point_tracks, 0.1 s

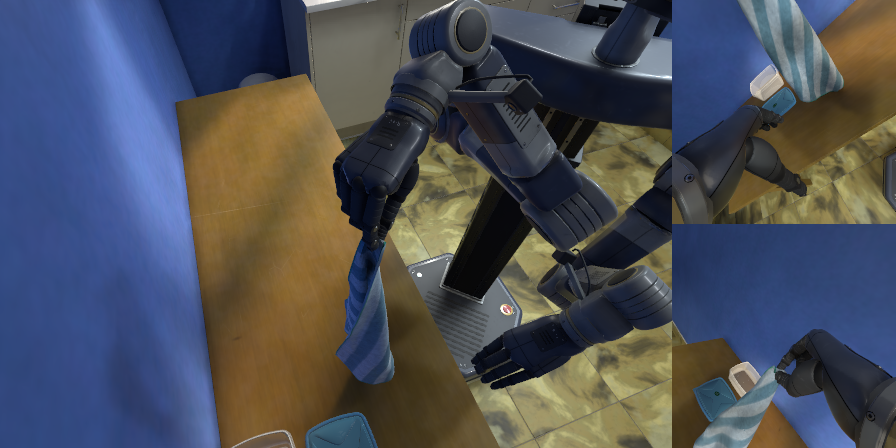R 46 16 429, -9 84 54, -63 37 -68, 0, tips 15 41 123, 17 54 124, 6 45 63, -10 43 56, -22 42 51. L 312 236 662, 3 58 81, 96 -24 14, 96, tips 15 12 123, 21 -106 124, 4 -106 125, -13 -107 122, -28 -104 102. Camera 906, -3 -58 -81
0: (391.9, 138.2, 0.364)
1: (378.9, 233.4, 0.435)
2: (369.4, 240.1, 0.422)
3: (0.015, 0.041, 0.123)
4: (0.017, 0.054, 0.124)
5: (0.006, 0.045, 0.063)
6: (-0.010, 0.043, 0.056)
7: (-0.022, 0.042, 0.051)
10: (534.2, 330.5, 0.564)
11: (534.9, 344.0, 0.670)
12: (477.7, 362.4, 0.654)
13: (0.015, 0.012, 0.123)
14: (0.021, -0.106, 0.124)
15: (0.004, -0.106, 0.125)
16: (-0.013, -0.107, 0.122)
17: (-0.028, -0.104, 0.102)

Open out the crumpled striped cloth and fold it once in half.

0: (382.5, 141.8, 0.366)
1: (367.4, 240.0, 0.430)
2: (359.5, 246.7, 0.415)
3: (0.018, 0.064, 0.112)
4: (0.021, 0.031, 0.112)
5: (0.006, 0.044, 0.063)
7: (-0.022, 0.041, 0.051)
10: (534.0, 330.5, 0.564)
11: (534.8, 344.0, 0.670)
12: (477.6, 362.5, 0.654)
